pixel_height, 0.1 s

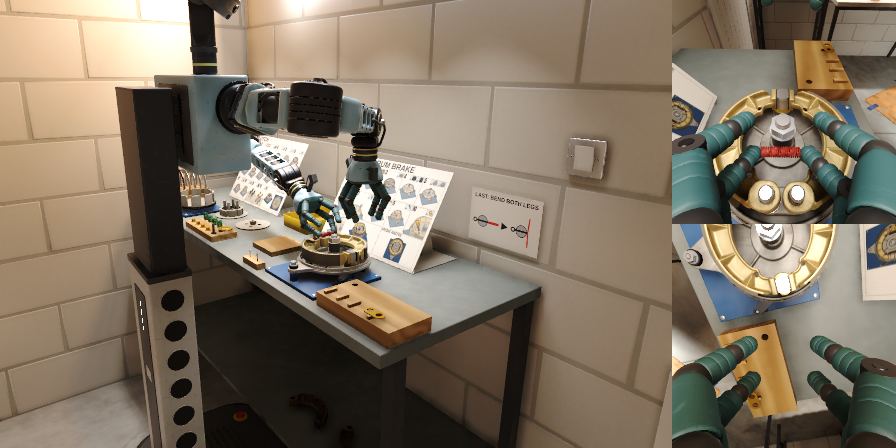R 68 328 1174, 0 100 0, 91 0 41, 45, tips 19 -30 131, 19 30 131, -19 30 131, -19 -30 131. L -27 402 1319, 53 48 -70, -80 -1 -60, 49, tips 19 33 131, 19 -32 131, -19 -30 134, -19 24 134. Base. Camera 527, 0 29 96, 100 0 0

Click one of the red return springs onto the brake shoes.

R363213200500500500501i500501500m500501500r500499500 L325225124500500500499t500500500i500500500m500509498r500489497 B500500500
